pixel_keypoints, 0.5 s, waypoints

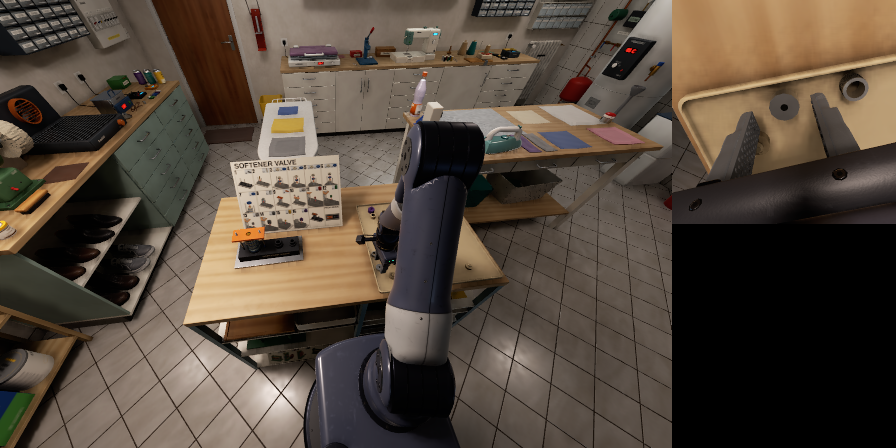R 163 146 821, 0 67 74, -22 -72 65, 47. Base. Head -8 49. Camera 754, 0 -66 -75

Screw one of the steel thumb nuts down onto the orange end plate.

R547534523544573526540553516 E499500
